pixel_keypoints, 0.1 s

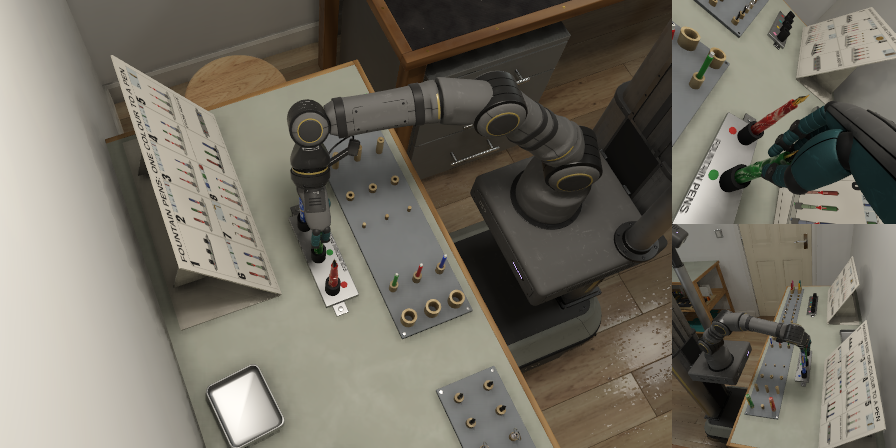R -29 15 1303, -3 43 90, 9 90 -42, 7, tips 14 29 104, 18 49 106, 3 48 106. Base. Camera 2148, 3 -43 -90

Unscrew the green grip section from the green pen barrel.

R484465501484498502481525500t499495500i499506499m500507499 B500500500
